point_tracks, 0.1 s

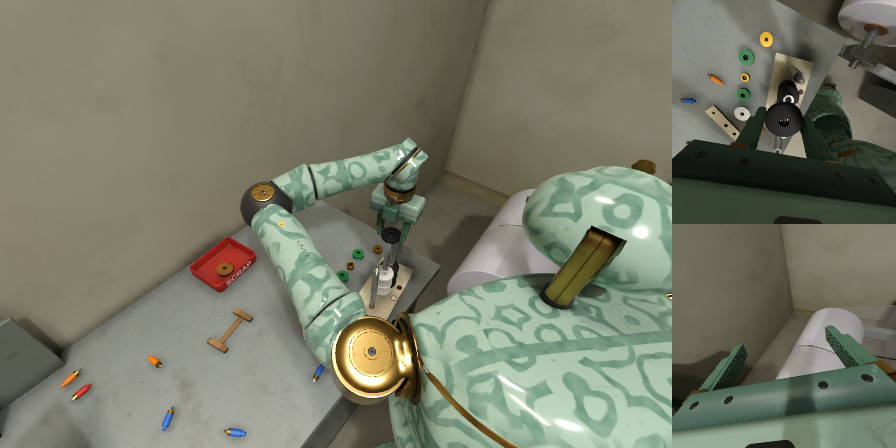R 579 -59 914, 10 -40 91, 99 6 -9, 110. L 136 23 837, -1 72 69, 86 35 -36, 49. Base. Camera 1594, 1 -72 -69
0: (577.0, 218.3, 0.805)
1: (527.2, 199.6, 0.920)
2: (578.5, 202.2, 0.909)
10: (397.4, 194.1, 0.754)
11: (404.0, 237.7, 0.825)
12: (378.0, 227.5, 0.850)
base: (0.000, 0.000, 0.000)

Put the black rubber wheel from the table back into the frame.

0: (576.9, 218.4, 0.805)
1: (527.1, 199.6, 0.920)
2: (578.4, 202.1, 0.908)
10: (400.7, 196.1, 0.750)
11: (405.3, 239.2, 0.822)
12: (382.9, 230.4, 0.843)
